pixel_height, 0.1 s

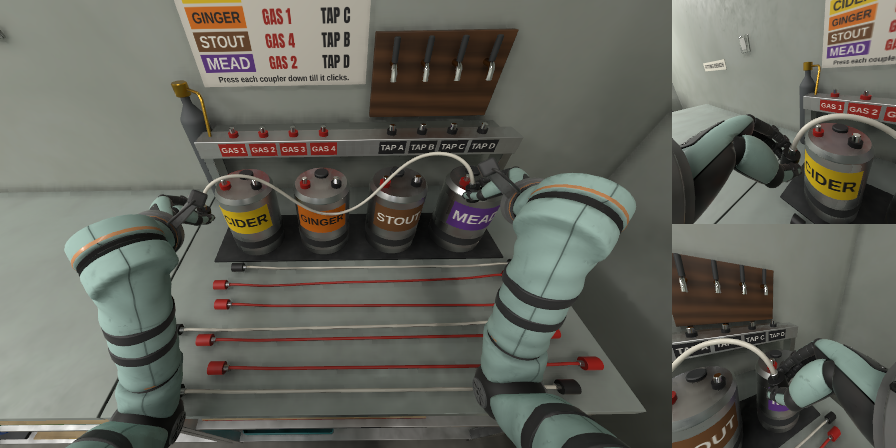R 243 277 355, -33 70 63, 78 -16 60, 15, tips 13 26 104, 18 53 105, 4 54 105. L -246 303 331, 28 71 65, 83 17 -53, 16, tips 13 -25 104, 19 -53 105, 3 -54 105. Base. Head 0 32. Camera 533, -1 71 70, 100 1 0

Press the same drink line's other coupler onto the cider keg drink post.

R468179274505505509485t505537480i498474487m500486494 L205204244506494491485t503474489i498517493m500510496 B500500500
